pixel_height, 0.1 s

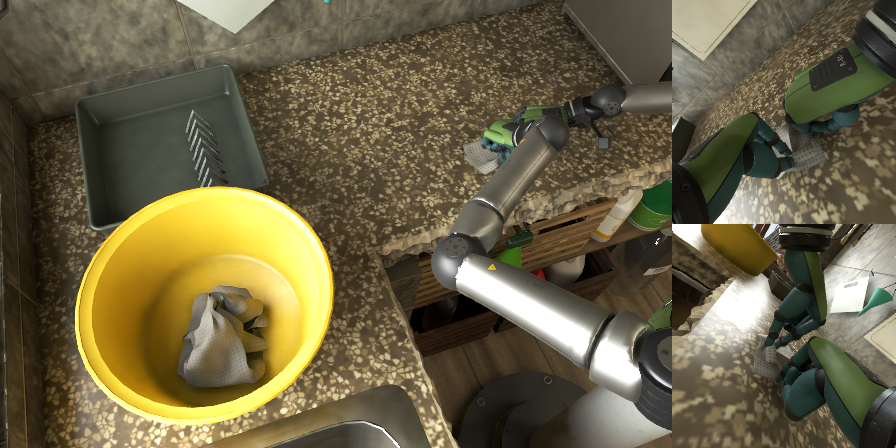R 411 1061 850, -38 93 1, -93 -38 -1, 0, tips 22 44 81, 17 48 125, 6 43 74, -10 41 67, -22 39 60. L 368 1035 810, -1 100 1, 39 1 -92, 0, tips 14 -37 126, 17 -51 126, 6 -44 67, -10 -41 61, -22 -40 55. Camera 1073, -1 86 52, 100 1 0

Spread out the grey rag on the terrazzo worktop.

R513148010500500500500t500500500i500500500m500500500r500500500l500500501 L500149052500500500500t501489497i501507498m500500500r500500500l500500500
